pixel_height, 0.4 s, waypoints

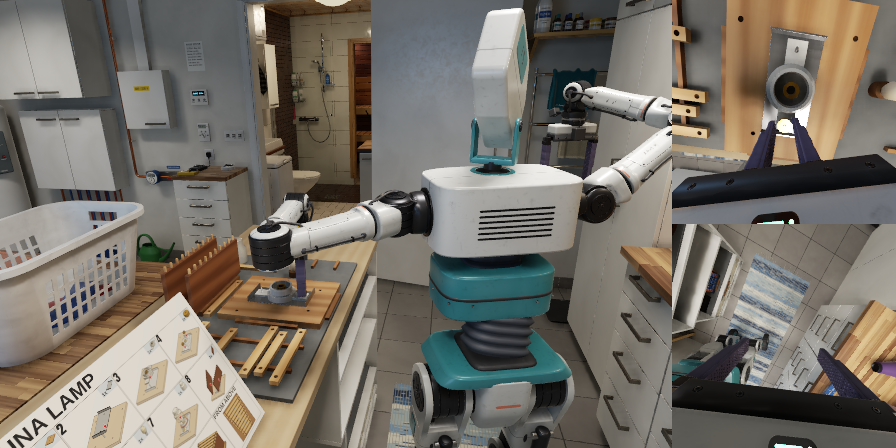R 709 327 1317, 0 100 0, 100 0 9, 128. L -119 584 1113, 0 100 0, -5 0 100, 30. Base. Camera 647, -1 33 94, 100 3 0

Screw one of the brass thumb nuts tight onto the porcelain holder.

R564177319 L301288062500395500500 B500500500
